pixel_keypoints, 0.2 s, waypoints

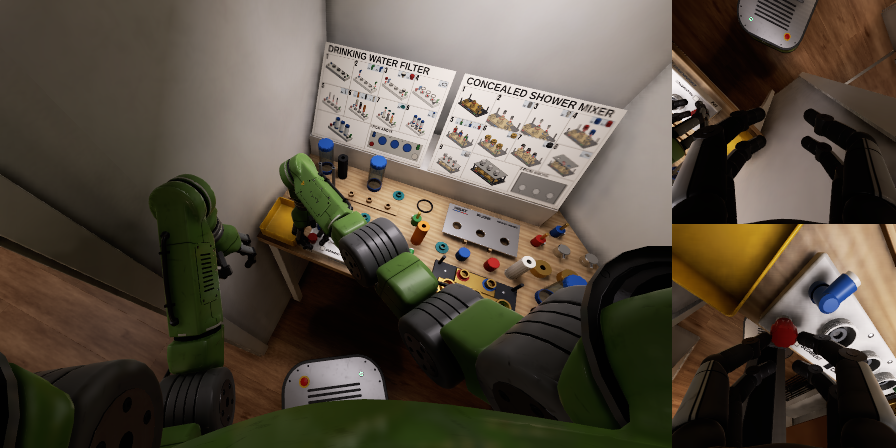R -68 50 862, 9 70 71, 93 -32 19, 28, tips 19 -22 147, 18 23 147, -18 17 146, -18 -17 146. L -246 93 667, 0 51 86, -88 40 -24, 42, tips 18 29 147, 18 -29 147, -18 -29 147, -18 30 147. Base. Camera 838, 0 -51 -86

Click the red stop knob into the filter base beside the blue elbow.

R471480499468526499486518501t500499500i500501500m500500500r500500500 L378522500382566499410547501t500500500i500500500m500499500r500500500 B500500500
